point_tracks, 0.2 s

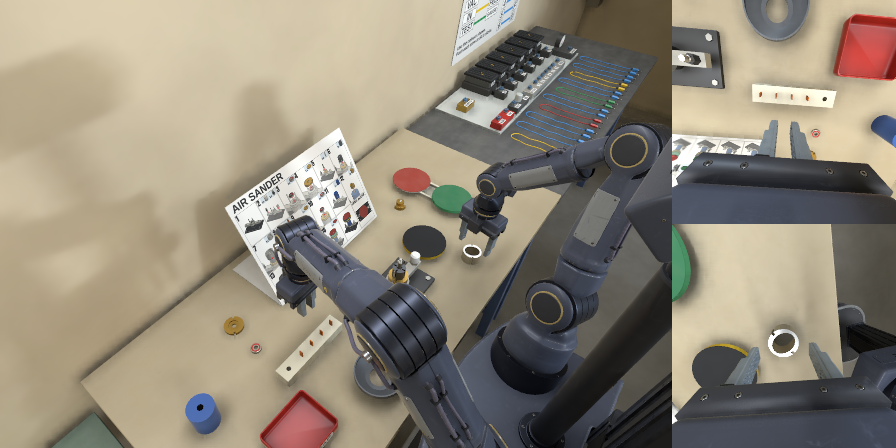R 379 53 1204, 1 70 72, 66 54 -53, 70. L -65 180 965, 1 69 72, -64 56 -53, 17. Base. Camera 969, -1 -70 -72
0: (484.3, 210.6, 1.118)
1: (460.6, 233.2, 1.228)
2: (487.8, 251.7, 1.180)
10: (301.5, 271.6, 0.879)
11: (299.3, 310.9, 0.956)
12: (310.8, 299.8, 0.975)
base: (0.000, 0.000, 0.000)

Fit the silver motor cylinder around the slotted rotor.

0: (484.1, 211.8, 1.119)
1: (459.8, 233.6, 1.231)
2: (488.6, 253.1, 1.180)
10: (301.6, 271.7, 0.879)
11: (299.4, 311.0, 0.955)
12: (310.9, 299.9, 0.975)
